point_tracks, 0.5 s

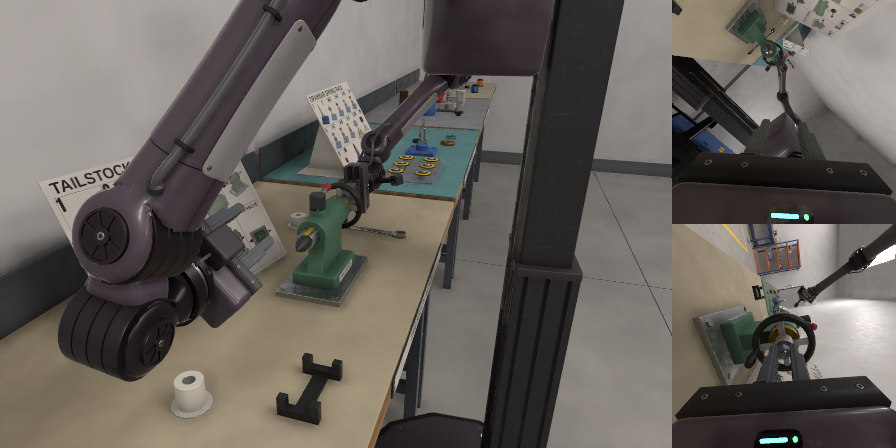R 18 -50 1086, -32 37 -87, -7 -93 -36, 16. L -101 7 571, 33 -36 87, -67 -74 -5, 40. Base. Camera 494, 0 -92 -38
0: (358.7, 183.7, 1.191)
1: (343.9, 207.7, 1.093)
2: (342.9, 192.2, 1.080)
10: (185.1, 276.3, 0.466)
11: (229.3, 209.4, 0.569)
12: (264.7, 247.9, 0.572)
base: (0.000, 0.000, 0.000)

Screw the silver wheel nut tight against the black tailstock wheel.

0: (358.5, 184.0, 1.190)
1: (346.8, 202.6, 1.084)
2: (339.0, 197.9, 1.086)
10: (185.2, 276.4, 0.466)
11: (229.3, 209.5, 0.569)
12: (264.7, 248.0, 0.572)
